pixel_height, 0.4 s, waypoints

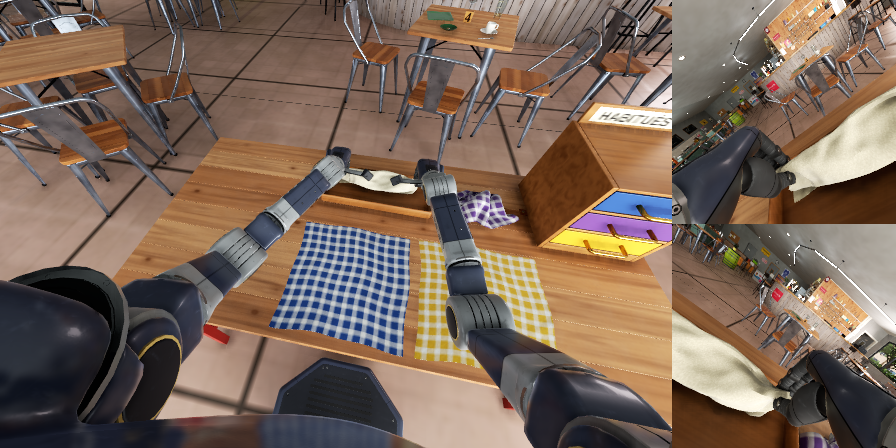R 271 596 599, 7 93 36, 19 -37 91, 1, tips 15 38 124, 21 54 126, 3 53 126, -13 46 122, -28 49 109. L 29 596 653, 7 93 36, -19 37 -91, 0, tips 16 -39 125, 22 -53 127, 1 -51 126, -13 -47 122, -27 -48 109. Base. Head 12 54. Camera 661, 0 82 58, 100 0 0

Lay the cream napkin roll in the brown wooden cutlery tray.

R416182063500500500499t505537481i498477489m502488494r500500500l500500500 L343170063t504461478i496523489m503511493r500500500l500499500 B500500500 E499500
